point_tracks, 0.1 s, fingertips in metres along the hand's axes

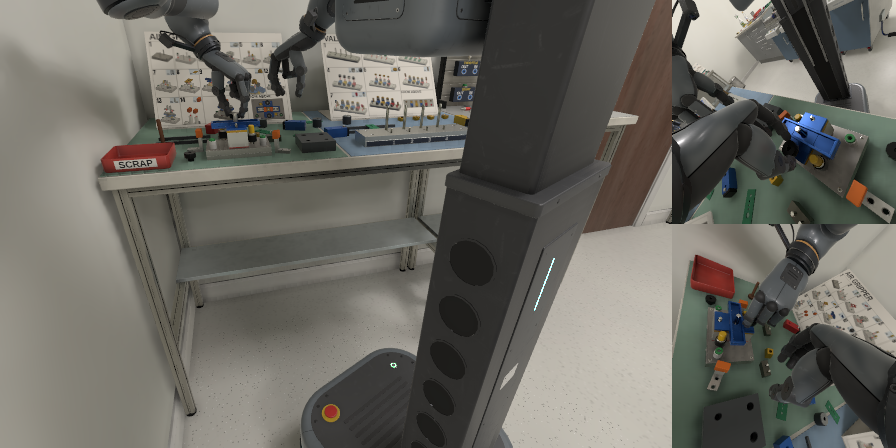R -119 -337 859, -1 88 47, -92 -20 34, 36, tips 17 20 124, 26 73 125, 6 73 125, -13 40 66. L -249 -280 841, -1 88 48, -97 -12 21, 12, tips 16 -28 124, 25 -68 124, 6 -44 64, -13 -42 57. Base. Camera 1104, 1 -88 -48
0: (285.3, 34.8, 0.802)
1: (297.8, 89.9, 0.849)
2: (278.3, 88.5, 0.869)
3 thumb: (0.017, 0.020, 0.124)
4 index: (0.026, 0.073, 0.125)
5 middle: (0.006, 0.073, 0.125)
6 ring: (-0.013, 0.040, 0.066)
10: (226.8, 55.5, 0.783)
11: (228.1, 109.3, 0.844)
12: (239.8, 110.0, 0.838)
13 thumb: (0.016, -0.028, 0.124)
14 index: (0.025, -0.068, 0.124)
15 middle: (0.006, -0.044, 0.064)
16 ring: (-0.013, -0.042, 0.057)
base: (0.000, 0.000, 0.000)

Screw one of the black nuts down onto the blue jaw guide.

0: (285.1, 34.7, 0.801)
1: (297.7, 89.9, 0.849)
2: (278.1, 88.5, 0.868)
3 thumb: (0.017, 0.021, 0.124)
5 middle: (0.006, 0.074, 0.125)
10: (225.7, 55.8, 0.781)
11: (226.1, 110.3, 0.835)
12: (239.4, 109.8, 0.842)
13 thumb: (0.017, -0.028, 0.124)
14 index: (0.025, -0.069, 0.124)
16 ring: (-0.013, -0.042, 0.056)
